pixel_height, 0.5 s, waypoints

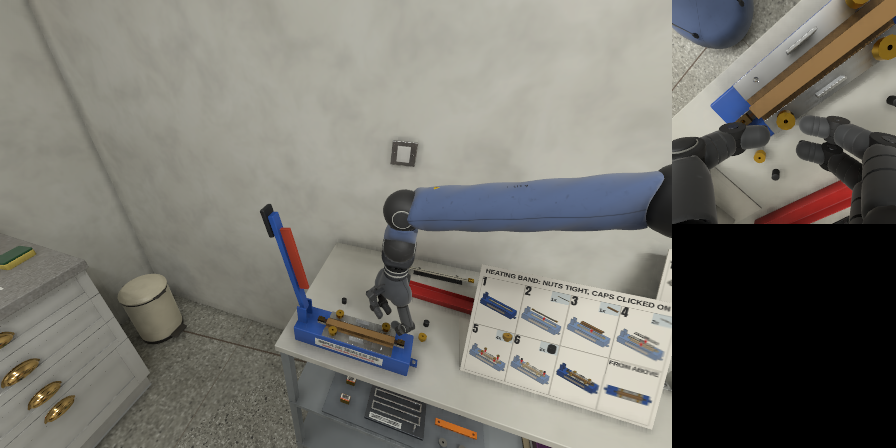R 147 660 527, 0 100 0, -48 0 87, 28, tips 0 -26 159, 15 25 160, -15 24 160. Camera 767, 0 54 84, 100 0 0

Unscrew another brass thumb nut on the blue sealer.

R386325083500532499499i500499500m500500500
